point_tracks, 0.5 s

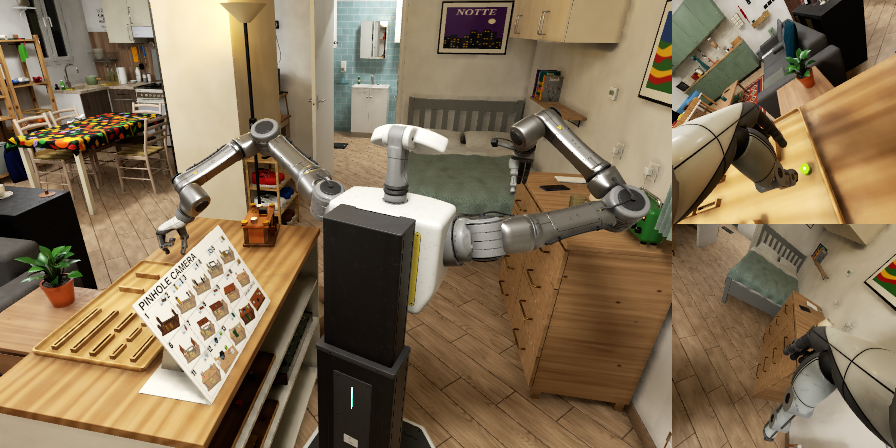R 608 -134 1429, -1 91 42, 49 -37 79, 104, tips 9 -10 133, 25 112 135, 7 113 135, -11 113 131. L -572 94 1482, 0 91 42, 100 1 -2, 24, tips 14 -23 134, 17 -78 135, 7 -47 80, -11 -43 71. Base. Camera 808, 0 -91 -42
0: (519.1, 149.6, 1.378)
1: (509.5, 189.4, 1.380)
2: (515.1, 178.9, 1.478)
3: (0.009, -0.010, 0.133)
4: (0.025, 0.112, 0.135)
5: (0.007, 0.113, 0.135)
6: (-0.011, 0.113, 0.131)
10: (168.3, 218.7, 1.431)
11: (180.1, 249.6, 1.481)
12: (167.9, 249.5, 1.482)
13: (0.014, -0.023, 0.134)
14: (0.017, -0.078, 0.135)
15: (0.007, -0.047, 0.080)
16: (-0.011, -0.043, 0.071)
base: (0.000, 0.000, 0.000)

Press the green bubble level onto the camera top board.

0: (519.0, 149.6, 1.377)
1: (509.5, 189.4, 1.379)
2: (515.0, 178.8, 1.477)
10: (170.4, 229.0, 1.448)
11: (181.9, 259.2, 1.498)
12: (169.8, 259.0, 1.498)
14: (0.016, -0.078, 0.135)
